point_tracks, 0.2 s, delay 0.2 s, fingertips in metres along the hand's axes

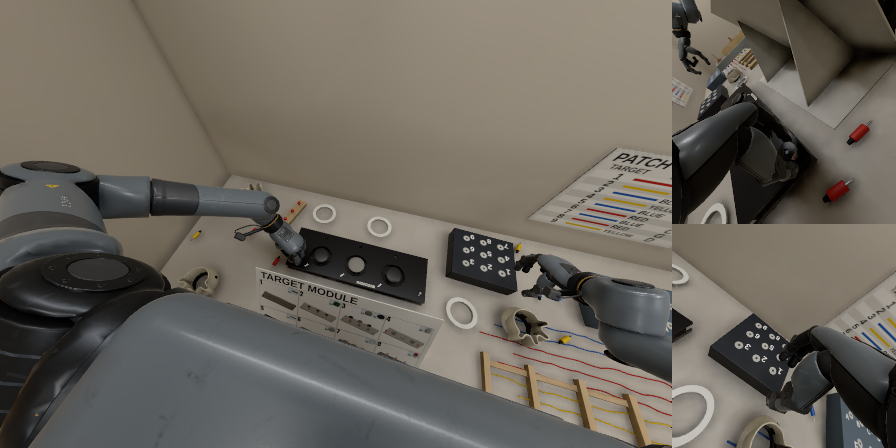R 499 148 593, -1 54 84, 27 -81 52, 52, tips 17 12 124, 27 81 124, 6 81 125, -13 40 67. L -145 111 754, -1 54 84, -86 -43 27, 16, tips 17 -23 124, 25 -67 125, 6 -44 75, -13 -40 67. Base. Head 17 57. Camera 755, 0 -54 -84
0: (563.5, 260.9, 0.492)
1: (526.6, 292.2, 0.574)
2: (522.0, 266.5, 0.612)
3 thumb: (0.017, 0.012, 0.124)
4 index: (0.027, 0.081, 0.124)
5 middle: (0.006, 0.081, 0.125)
6 ring: (-0.013, 0.040, 0.067)
10: (285.6, 238.7, 0.653)
11: (287.5, 253.5, 0.759)
12: (296.2, 258.6, 0.749)
13 thumb: (0.017, -0.023, 0.124)
14 index: (0.025, -0.067, 0.125)
15 middle: (0.006, -0.044, 0.075)
16 ring: (-0.013, -0.040, 0.067)
base: (0.000, 0.000, 0.000)
head: (0.299, 1.000)

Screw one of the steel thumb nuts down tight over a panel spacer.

0: (563.5, 260.9, 0.492)
1: (526.5, 292.1, 0.574)
2: (522.0, 266.6, 0.611)
3 thumb: (0.017, 0.013, 0.124)
6 ring: (-0.013, 0.040, 0.068)
10: (285.6, 238.7, 0.654)
11: (289.4, 254.6, 0.757)
12: (294.2, 257.4, 0.752)
13 thumb: (0.018, -0.031, 0.122)
14 index: (0.025, -0.062, 0.124)
15 middle: (0.006, -0.044, 0.071)
16 ring: (-0.013, -0.040, 0.063)
